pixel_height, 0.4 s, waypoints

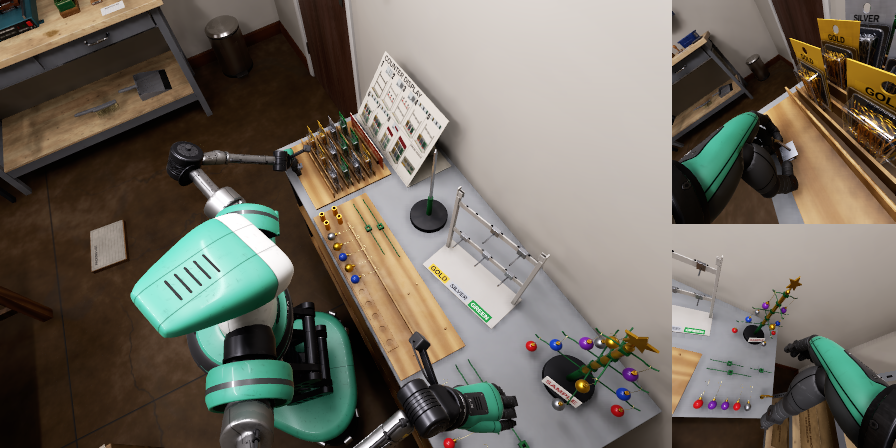R 140 868 101, 0 100 0, 99 0 12, 96, tips 15 -12 123, 21 106 124, 4 106 125, -13 107 122, -28 104 102. L -326 1291 1029, 18 98 6, 32 0 -95, 18, tips 17 -24 107, 17 -70 108, 6 -44 74, -10 -40 66, -22 -39 59. Base. Camera 1301, -11 86 50, 99 13 0

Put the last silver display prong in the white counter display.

R471402433 L297167009500500500495t501495500i501505500m500500500r500499499l500500500
